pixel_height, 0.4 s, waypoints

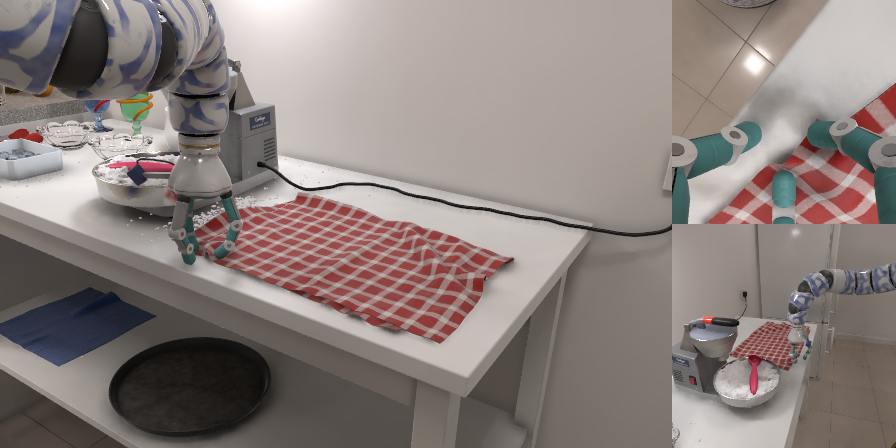R -194 388 876, -2 100 -7, 41 7 91, 39, tips 0 -27 147, 24 14 146, -24 14 146. Camera 406, 1 36 93, 100 -3 0

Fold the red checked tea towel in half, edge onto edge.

R204250016500489500485t500508500i494496500m506497500
